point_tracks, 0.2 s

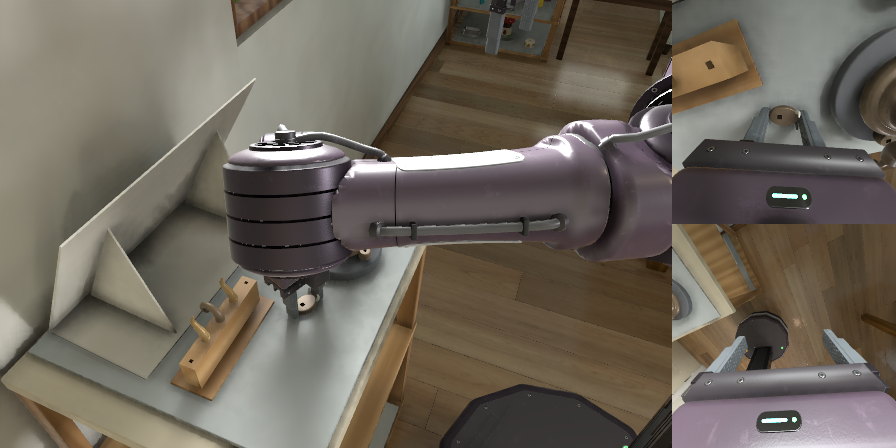R 308 -336 976, 1 72 70, 67 -52 53, 110. L -50 124 887, 1 72 70, 72 -49 49, 43. Base. Camera 731, -1 -72 -70
0: (524.3, -37.5, 0.893)
1: (489.8, 46.4, 0.942)
2: (526.5, 21.2, 1.011)
10: (299.6, 248.9, 0.803)
11: (318.1, 289.1, 0.902)
12: (289.3, 311.0, 0.872)
base: (0.000, 0.000, 0.000)

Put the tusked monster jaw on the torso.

0: (524.2, -37.4, 0.893)
1: (489.7, 46.4, 0.942)
2: (526.4, 21.2, 1.011)
10: (299.5, 242.6, 0.794)
11: (316.5, 285.1, 0.892)
12: (290.4, 304.6, 0.864)
